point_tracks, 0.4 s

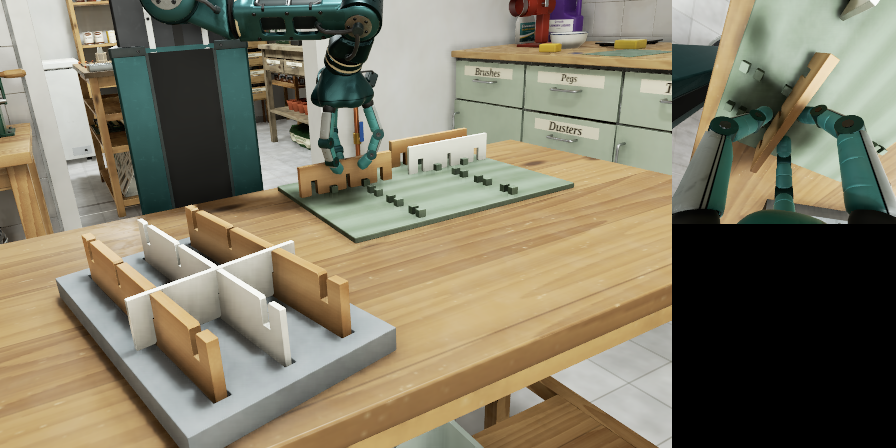R 17 -105 924, 7 93 36, 45 29 -85, 34, tips 0 -24 156, 22 13 153, -22 13 153. Base. Camera 289, -6 -93 -36
0: (340.8, 86.3, 0.881)
1: (338.2, 156.7, 0.947)
2: (353.2, 163.1, 0.901)
3: (0.000, -0.024, 0.156)
4: (0.022, 0.013, 0.153)
5: (-0.022, 0.013, 0.153)
base: (0.000, 0.000, 0.000)

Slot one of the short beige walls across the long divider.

0: (340.8, 86.3, 0.881)
1: (338.9, 156.9, 0.945)
2: (352.5, 162.8, 0.904)
3: (0.000, -0.016, 0.155)
4: (0.022, 0.014, 0.153)
